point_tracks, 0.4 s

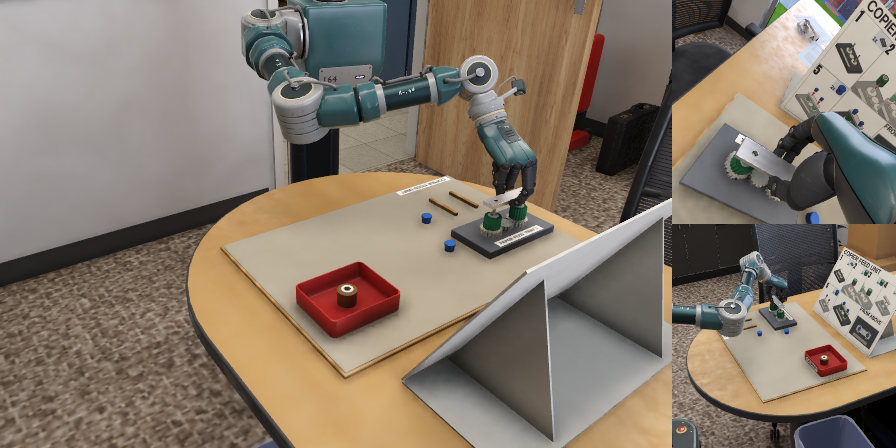R 322 -53 1059, 0 87 50, 55 42 -72, 21, tips 15 28 124, 24 63 126, 6 64 125, -11 42 56, -22 42 51. Base. Camera 566, 1 -87 -49
0: (518.6, 133.2, 0.999)
1: (499.9, 190.1, 1.074)
2: (516.8, 198.4, 1.045)
3: (0.015, 0.028, 0.124)
4: (0.024, 0.063, 0.126)
5: (0.006, 0.064, 0.125)
6: (-0.011, 0.042, 0.056)
7: (-0.022, 0.042, 0.051)
base: (0.000, 0.000, 0.000)

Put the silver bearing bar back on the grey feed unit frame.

0: (519.3, 134.7, 1.000)
1: (503.6, 193.1, 1.069)
2: (514.2, 198.3, 1.051)
3: (0.017, 0.048, 0.117)
4: (0.022, 0.051, 0.122)
5: (0.006, 0.055, 0.122)
6: (-0.011, 0.043, 0.056)
7: (-0.021, 0.041, 0.051)
